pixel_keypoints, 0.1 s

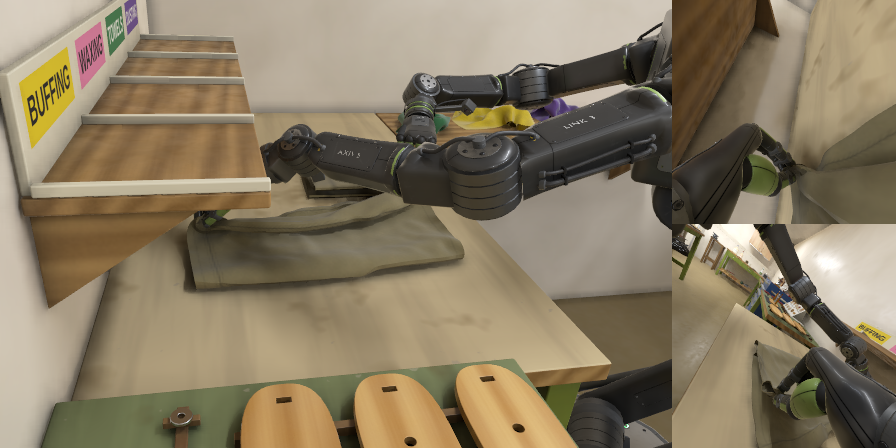R 168 -83 1115, -10 99 5, -10 4 -99, 0, tips 14 37 125, 17 51 126, 6 45 63, -10 43 56, -22 42 51. L -226 -15 968, -57 80 17, 68 58 -45, 0, tips 15 -36 126, 24 -50 126, 7 -50 127, -10 -43 56, -22 -42 51. Base. Camera 477, 5 -90 -44

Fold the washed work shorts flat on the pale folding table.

R587358521580447515581447515t502514496i502487496m500500500r500500500l501499501 L404407507373498508367489508t501484495i498507497m498509495r500500500l501501500 B500500500
